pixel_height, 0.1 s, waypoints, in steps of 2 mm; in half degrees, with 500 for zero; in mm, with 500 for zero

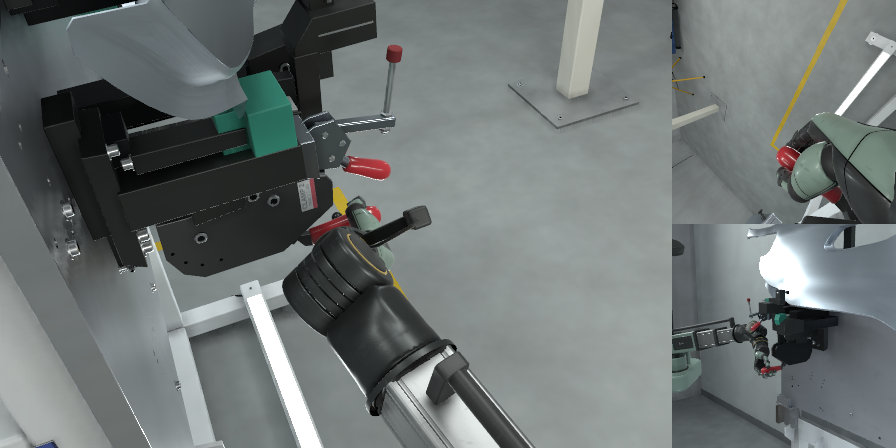R -26 514 609, -16 -5 99, 28 96 9, 5, tips 17 53 118, 20 79 127, 3 68 127, -14 64 122. Camera 1701, -6 67 74, 100 9 0

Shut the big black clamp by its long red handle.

R355200595500500500495t501508495i500465492m501485495r501493498
